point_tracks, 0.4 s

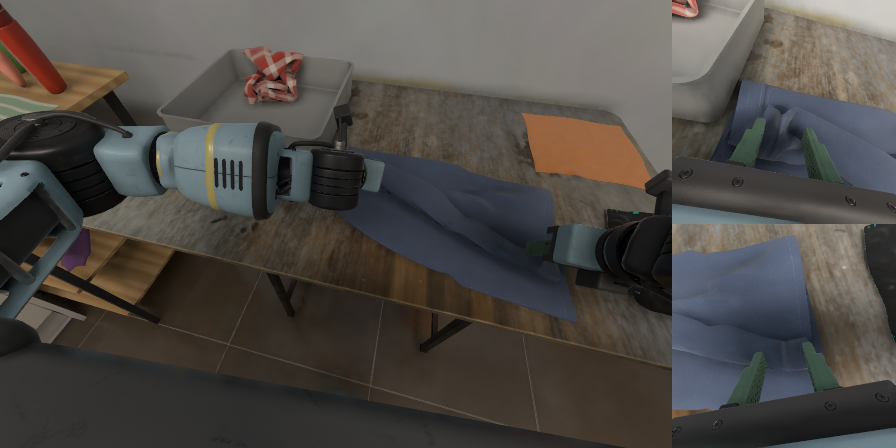R 341 46 407, 14 10 98, 96 22 -16, 45. L 44 -118 528, 22 -28 93, 96 23 -16, 45. Base. Head 9 54. Camera 1176, 0 -58 -81
0: (624.7, 253.0, 0.289)
1: (528.8, 247.3, 0.412)
2: (574.2, 257.3, 0.402)
10: (346.1, 170.9, 0.416)
11: (372.3, 168.4, 0.523)
12: (341.2, 162.3, 0.534)
base: (0.000, 0.000, 0.000)
head: (0.151, 0.950)

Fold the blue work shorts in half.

0: (654.8, 254.9, 0.260)
1: (536.4, 258.5, 0.382)
2: (594.3, 271.7, 0.370)
10: (340.1, 167.6, 0.379)
11: (371.2, 173.2, 0.488)
12: (332.5, 165.7, 0.501)
head: (0.153, 0.949)
